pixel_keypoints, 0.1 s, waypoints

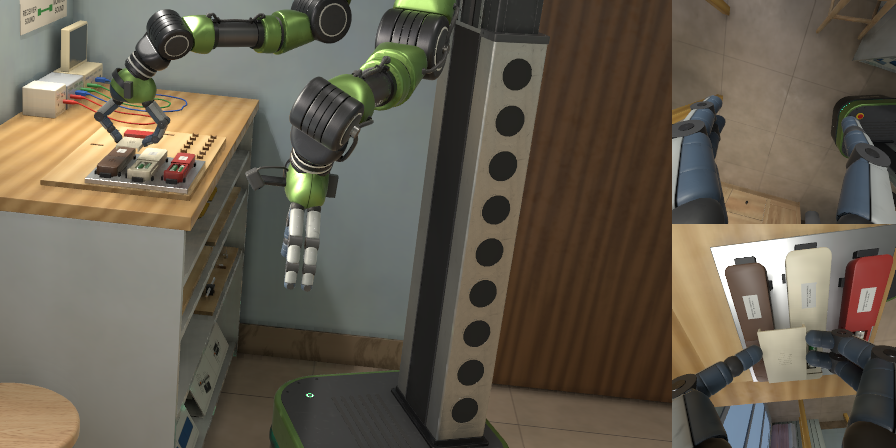R -407 -160 1994, -7 94 32, 100 9 -3, 42, tips 0 -30 129, 12 29 131, -12 29 130. L -60 54 1398, -17 96 23, -15 -26 95, 126, tips 0 75 145, 12 -74 147, -12 -74 147. Base. Camera 1413, 10 -94 -33

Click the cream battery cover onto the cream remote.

R311311488296398489324401489t500501500i500500500m500500500 L470434500451535500462581500 B500500500
